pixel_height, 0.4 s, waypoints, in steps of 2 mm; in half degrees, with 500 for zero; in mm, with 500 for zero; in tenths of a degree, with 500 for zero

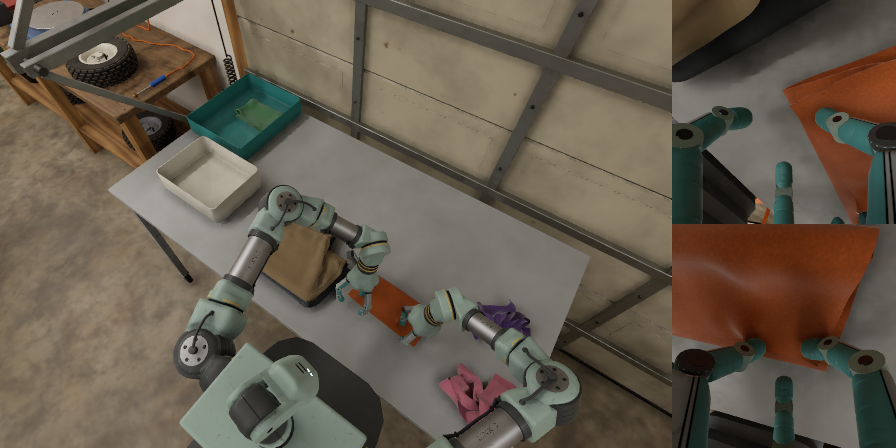R 209 1115 366, -30 95 3, 38 15 -91, 38, tips 0 -27 147, 23 13 146, -24 14 147. L 54 1108 461, -19 94 -28, 56 34 76, 65, tips 0 40 146, 35 -20 147, -35 -21 147. Base. Camera 1959, 0 83 56, 100 0 0

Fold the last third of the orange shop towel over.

R407331421500500499502t500499500i503502501m500500500 L353299425500500502501t500502500i500500500m500500500 B500500500
